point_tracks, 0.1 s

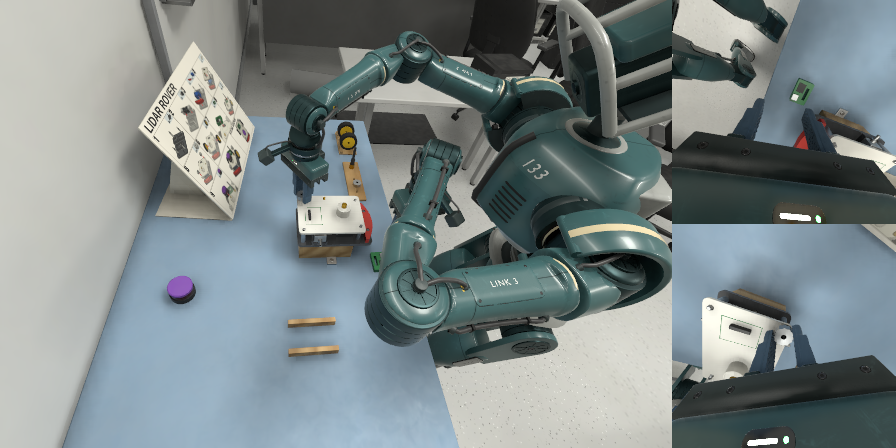R -79 -71 778, -11 64 76, -64 -63 44, 24. L 160 18 746, -12 65 75, -95 14 -28, 54. Base. Camera 675, 12 -65 -75
0: (303.6, 152.0, 0.687)
1: (307.2, 198.4, 0.768)
2: (296.0, 187.4, 0.788)
10: (422.9, 193.1, 0.655)
11: (391.1, 233.3, 0.736)
12: (420.1, 228.4, 0.756)
base: (0.000, 0.000, 0.000)

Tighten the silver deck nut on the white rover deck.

0: (302.9, 152.1, 0.686)
1: (301.1, 196.0, 0.771)
2: (299.9, 190.1, 0.783)
10: (422.7, 193.2, 0.655)
11: (390.9, 233.5, 0.736)
12: (420.0, 228.6, 0.756)
